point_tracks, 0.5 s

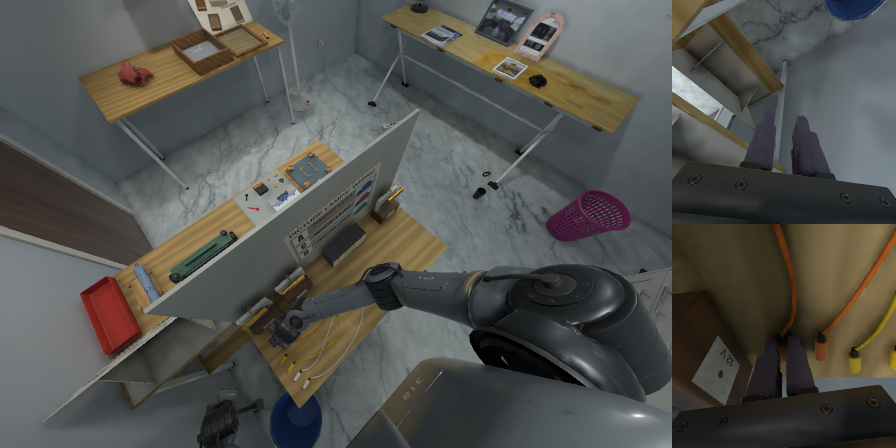R -224 433 858, -36 51 78, 67 72 -16, 12. L -342 557 704, -34 40 85, -3 90 -43, 22. Base. Camera 979, 0 -43 -90
0: (282.1, 331.9, 0.764)
1: (274.0, 332.6, 0.861)
2: (279.2, 339.3, 0.856)
10: (222.9, 412.7, 0.602)
11: (224.5, 408.7, 0.695)
12: (227.8, 392.1, 0.713)
base: (0.000, 0.000, 0.000)

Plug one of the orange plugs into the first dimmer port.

0: (283.2, 334.1, 0.737)
1: (275.6, 335.7, 0.833)
2: (278.9, 340.1, 0.830)
10: (222.6, 412.6, 0.602)
11: (224.2, 408.6, 0.695)
12: (227.5, 392.0, 0.713)
